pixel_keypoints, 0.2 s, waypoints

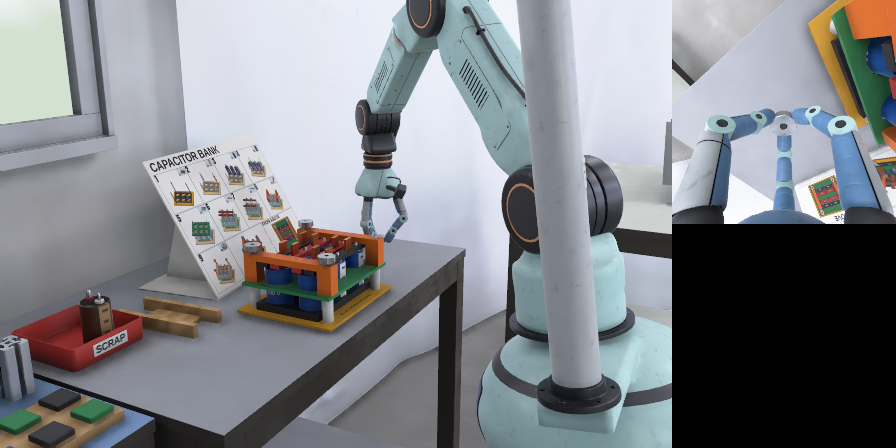R 89 27 1470, 2 96 26, -100 0 7, 23, tips 0 -20 145, 17 9 146, -16 10 146. Base. Camera 493, -2 -96 -26

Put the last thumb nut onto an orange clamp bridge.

R537412459542497467533501451t500519490i475488485m524486485 B500500500
